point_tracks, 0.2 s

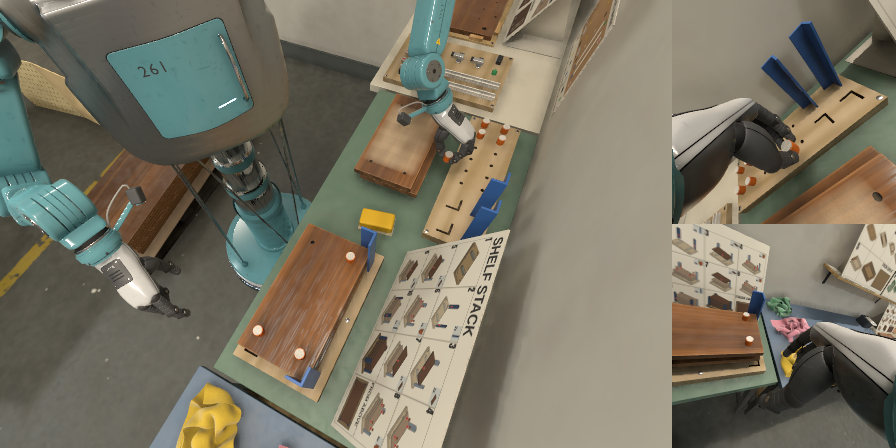R -284 122 617, 28 33 90, 40 81 -42, 47, tips 16 4 125, 16 89 125, 6 44 74. L 275 -169 834, 7 45 89, -89 -37 26, 12, tips 15 -33 124, 24 -60 126, 6 -60 125. Base. Camera 808, -6 -45 -89
0: (121.6, 278.1, 0.509)
1: (174.2, 274.0, 0.631)
2: (181.8, 307.2, 0.603)
3: (0.016, 0.004, 0.125)
4: (0.016, 0.089, 0.125)
5: (0.006, 0.044, 0.074)
10: (460.1, 118.5, 0.727)
11: (441.3, 151.7, 0.838)
12: (454.0, 155.9, 0.830)
13: (0.015, -0.033, 0.124)
14: (0.024, -0.060, 0.126)
15: (0.006, -0.060, 0.125)
base: (0.000, 0.000, 0.000)

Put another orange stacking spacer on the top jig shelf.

0: (121.6, 278.1, 0.509)
1: (174.2, 274.1, 0.631)
2: (181.8, 307.2, 0.603)
4: (0.016, 0.089, 0.126)
10: (440.5, 126.0, 0.714)
11: (426.0, 159.1, 0.824)
12: (433.6, 162.4, 0.818)
13: (0.017, -0.044, 0.121)
14: (0.023, -0.053, 0.124)
15: (0.006, -0.056, 0.123)
